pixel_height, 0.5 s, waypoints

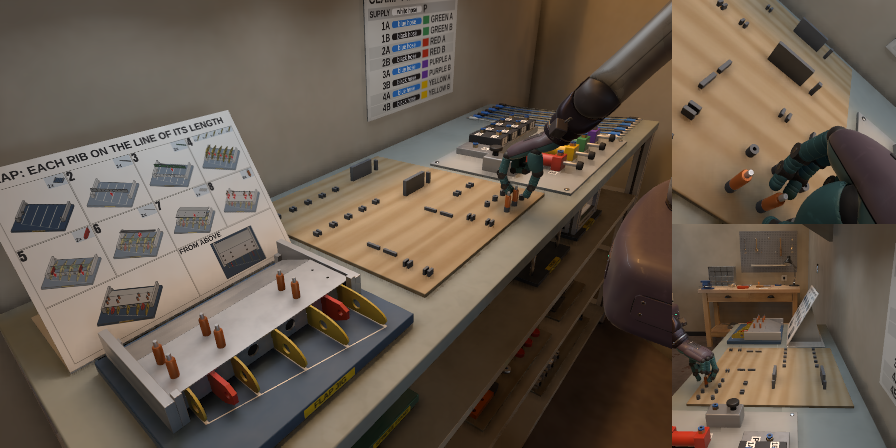R 372 398 888, 0 100 0, -74 0 68, 21, tips 15 28 125, 24 64 125, 6 65 125, -10 40 66, -21 39 60. Base. Camera 444, -3 46 89, 100 7 0

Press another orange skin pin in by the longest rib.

R516190044500500500499t500500500i500500500m500501499r500500500l501500499 B500500500
